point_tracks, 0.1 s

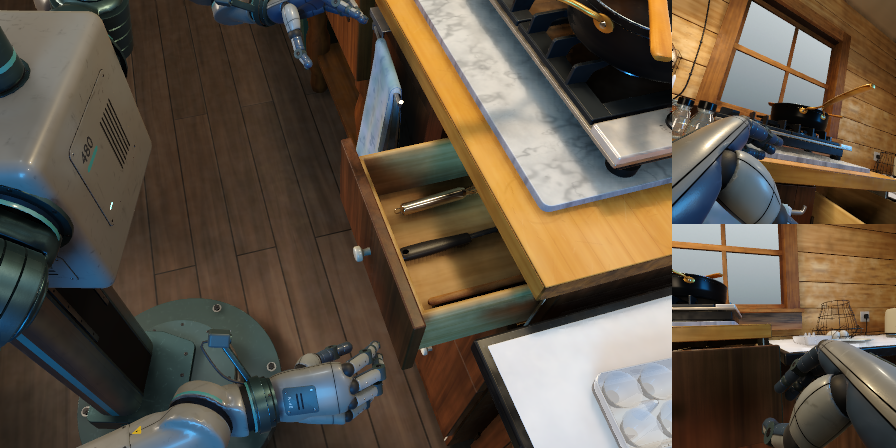R 32 168 719, 55 -21 81, 82 -4 -57, 29, tips 15 23 122, 21 67 123, 4 68 123, -12 69 120, -28 71 108. L -8 -312 911, 56 81 -18, -75 58 31, 93, tips 15 10 122, 21 -103 119, 4 -105 123, -13 -106 119, -28 -102 98. Camera 756, 0 -56 -83
0: (305.9, 392.3, 0.622)
1: (343.8, 348.4, 0.733)
2: (375.6, 351.7, 0.705)
3: (0.015, 0.023, 0.122)
4: (0.021, 0.067, 0.123)
5: (0.004, 0.068, 0.123)
6: (-0.012, 0.069, 0.120)
7: (-0.028, 0.071, 0.108)
10: (291.5, -15.6, 0.932)
11: (305.7, 59.7, 0.928)
12: (356.2, 13.0, 0.893)
13: (0.015, 0.010, 0.122)
14: (0.021, -0.103, 0.119)
15: (0.004, -0.105, 0.123)
16: (-0.013, -0.106, 0.119)
17: (-0.028, -0.102, 0.098)

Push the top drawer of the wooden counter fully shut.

0: (306.2, 392.4, 0.621)
1: (346.8, 348.7, 0.730)
2: (372.9, 351.5, 0.707)
3: (0.016, 0.034, 0.120)
4: (0.021, 0.064, 0.123)
5: (0.004, 0.066, 0.122)
10: (291.5, -15.7, 0.932)
11: (305.7, 59.6, 0.928)
12: (356.2, 12.9, 0.893)
